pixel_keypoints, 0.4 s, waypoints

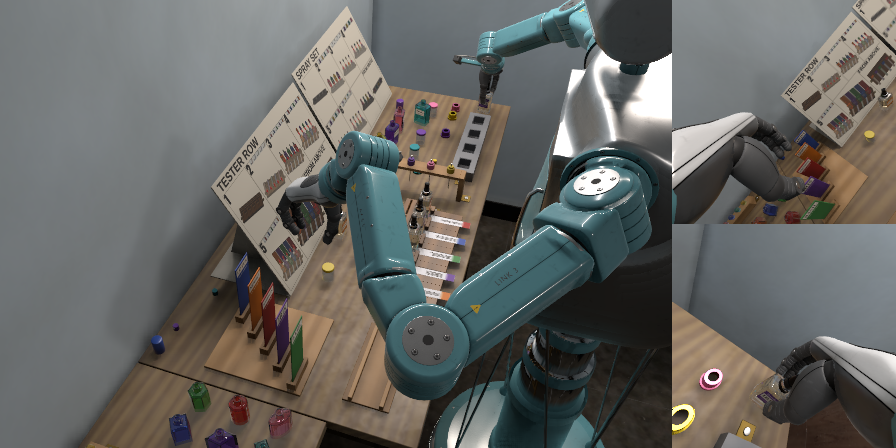R 441 -379 1860, 1 75 67, 47 -59 66, 42, tips 15 18 125, 24 75 126, 7 76 126. L -39 11 1048, 0 74 67, 86 34 -38, 42, tips 15 -18 124, 24 -75 126, 6 -75 125. Base. Camera 1030, 0 -74 -67

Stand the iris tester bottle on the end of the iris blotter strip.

R655251500645313502650301499t500506500i500495500m500495500 L474423500493519499459499501t500500500i500500500m500500500 B500501500
